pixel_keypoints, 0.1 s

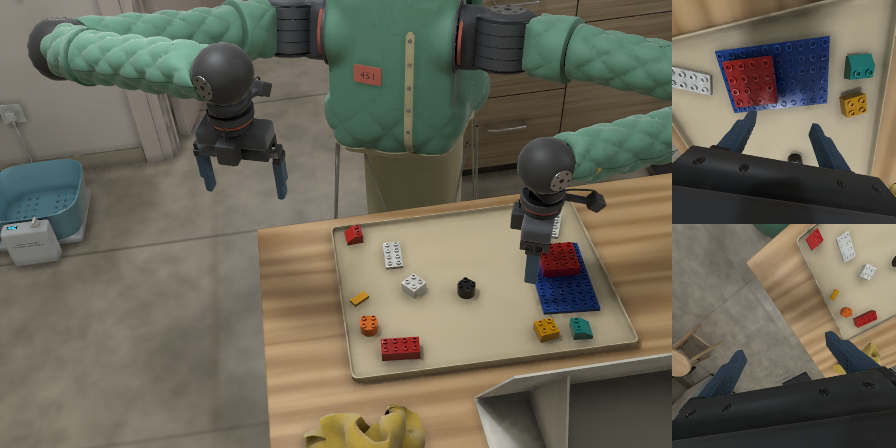R -143 -60 1258, 8 72 69, 97 12 -23, 110. L 341 61 1361, 8 72 69, -31 67 -67, 73. Camera 1067, -8 -73 -68

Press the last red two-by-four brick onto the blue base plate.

R397351500 L672496484654600489679548482
